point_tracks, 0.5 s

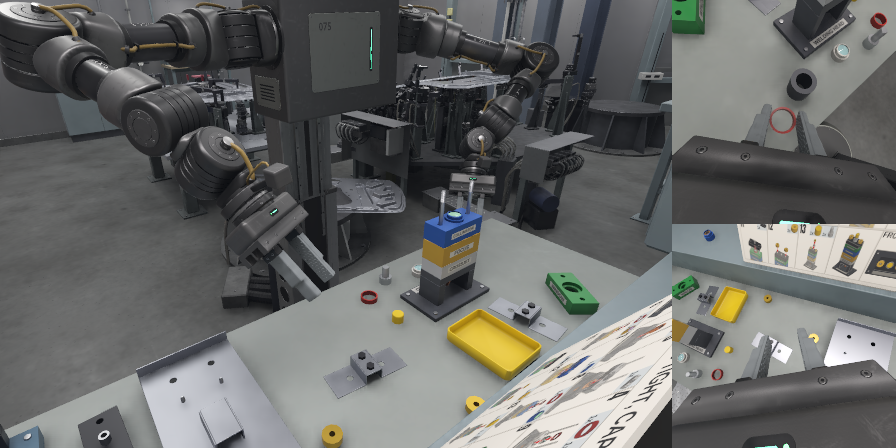R -25 76 541, 66 74 7, -38 42 -82, 37. L 336 -5 1025, -15 97 -18, -96 -11 26, 35. Base. Camera 528, -2 -89 -45
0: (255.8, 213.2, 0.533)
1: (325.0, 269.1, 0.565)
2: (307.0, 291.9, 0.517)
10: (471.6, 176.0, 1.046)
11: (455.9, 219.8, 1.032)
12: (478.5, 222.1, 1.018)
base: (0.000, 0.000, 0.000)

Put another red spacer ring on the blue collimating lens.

0: (255.5, 213.8, 0.532)
1: (324.8, 269.6, 0.564)
2: (306.8, 292.5, 0.517)
10: (469.3, 155.7, 0.954)
11: (447.9, 202.1, 0.947)
12: (468.0, 205.4, 0.928)
